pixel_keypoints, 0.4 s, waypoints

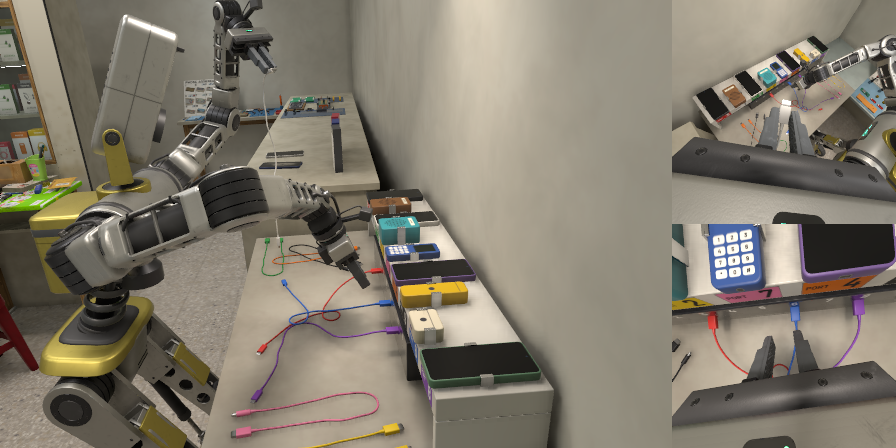R 56 118 1061, 51 77 39, 17 36 -92, 27. L -170 -392 1222, 56 78 -29, -74 30 -61, 15. Base. Camera 610, -6 -93 -37

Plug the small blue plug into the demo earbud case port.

R473493534489547546501557554 L408218500429265504435264496 B500500500
